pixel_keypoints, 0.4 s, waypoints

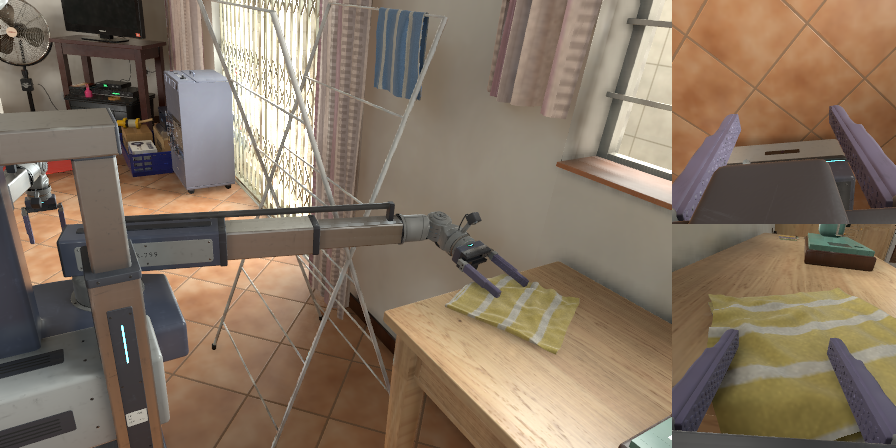R 378 135 1083, 52 54 -66, -84 19 -51, 80. L -910 42 1572, -5 90 43, 88 -16 45, 80. Camera 1343, 5 -90 -43

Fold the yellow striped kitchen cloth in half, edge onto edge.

R641544502695584501662602500 L206467500
